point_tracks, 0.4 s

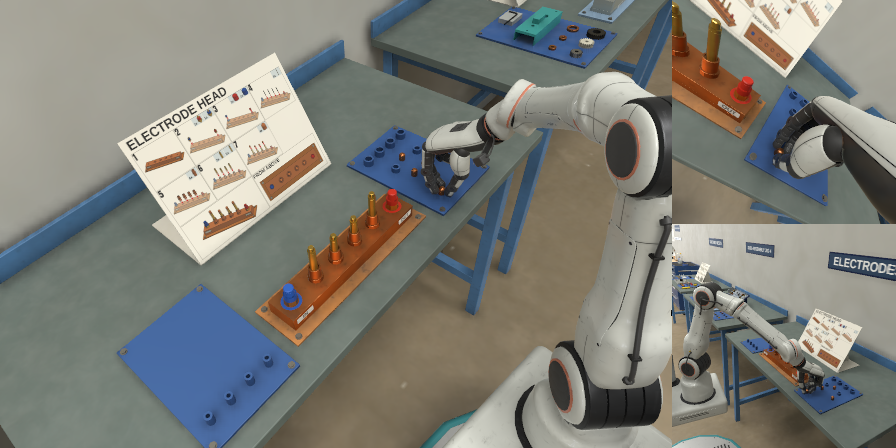R 248 -87 1150, 7 67 74, -75 -45 48, 7, tips 21 51 177, 34 80 178, 9 78 179, -14 57 94, -30 55 84. Base. Camera 826, -7 -68 -73
0: (447.0, 144.7, 1.061)
1: (447.0, 187.9, 1.143)
2: (437.1, 183.2, 1.156)
3: (0.021, 0.051, 0.177)
4: (0.034, 0.080, 0.178)
5: (0.009, 0.078, 0.179)
6: (-0.014, 0.057, 0.094)
7: (-0.030, 0.055, 0.084)
base: (0.000, 0.000, 0.000)

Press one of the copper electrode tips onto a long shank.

0: (446.5, 132.7, 1.031)
1: (445.2, 177.3, 1.115)
2: (437.6, 173.7, 1.125)
3: (0.022, 0.060, 0.174)
4: (0.033, 0.079, 0.177)
5: (0.009, 0.077, 0.177)
6: (-0.014, 0.057, 0.087)
7: (-0.029, 0.057, 0.078)
